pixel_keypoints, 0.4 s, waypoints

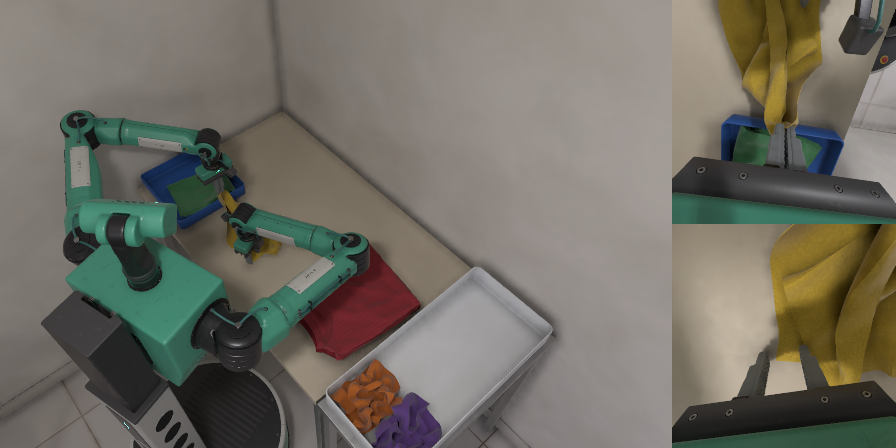R -277 104 1852, 1 60 80, 43 -73 53, 39. L -387 -116 1841, 0 61 79, -77 51 -39, 2. Base. Camera 1543, 0 -61 -79

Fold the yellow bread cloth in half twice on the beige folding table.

R412515502412556502421536502 L377409500382448501385445499 B500500500
